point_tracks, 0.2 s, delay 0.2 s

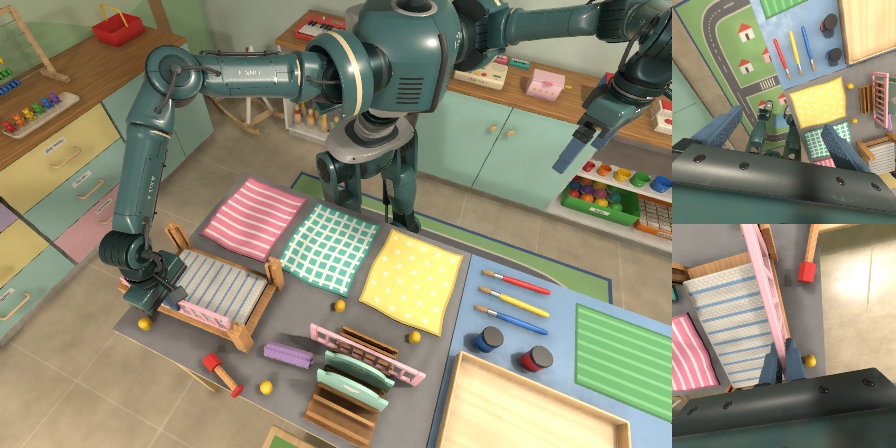R -343 169 738, 3 61 80, -35 75 -56, 7. L 450 -129 629, -4 59 81, -84 43 -35, 110. Base. Camera 846, 4 -59 -81
0: (150.0, 274.4, 0.642)
1: (179.4, 296.0, 0.745)
2: (171.8, 307.1, 0.730)
10: (627.8, 94.2, 0.532)
11: (558.7, 165.5, 0.607)
12: (600.3, 140.4, 0.652)
base: (0.000, 0.000, 0.000)

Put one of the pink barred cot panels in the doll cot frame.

0: (155.1, 280.3, 0.662)
1: (182.1, 302.0, 0.763)
2: (176.7, 310.0, 0.752)
10: (627.8, 94.2, 0.532)
11: (558.7, 165.5, 0.607)
12: (600.4, 140.4, 0.652)
